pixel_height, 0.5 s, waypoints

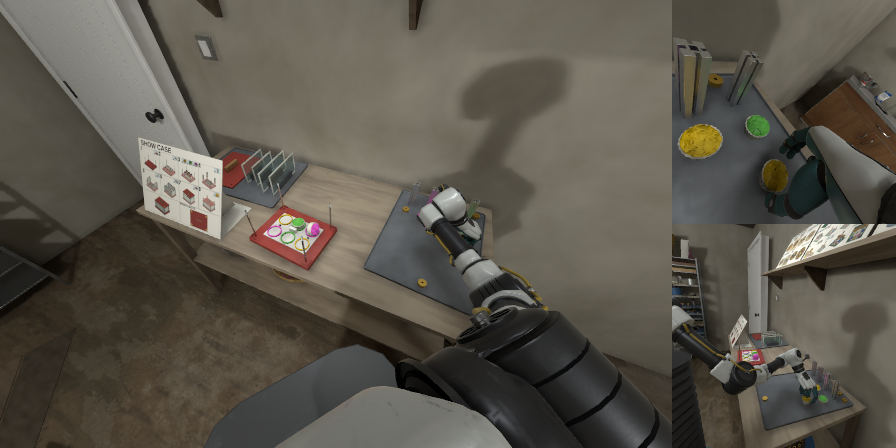R 440 645 498, 0 100 0, 100 0 -6, 58, tips 15 11 125, 23 84 125, 6 84 125, -10 40 65, -22 39 58. Base. Camera 691, 0 74 67, 100 0 0

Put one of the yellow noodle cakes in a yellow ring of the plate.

R454242029501500499490t500506500i500493500m500493500r500500501l500500501 B500500500
